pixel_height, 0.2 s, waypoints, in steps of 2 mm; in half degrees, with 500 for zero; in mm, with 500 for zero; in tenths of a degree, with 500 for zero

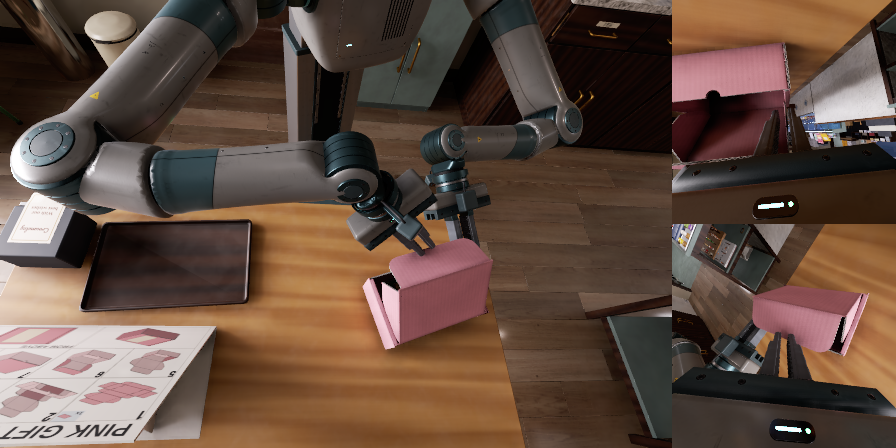R 217 504 210, 65 76 -7, -70 56 -45, 12. L 343 574 194, 30 46 -84, 94 2 35, 17. Base. Camera 1482, 10 90 44, 99 -11 0

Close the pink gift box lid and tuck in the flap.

R422244488500500500501 L469266454501499500495
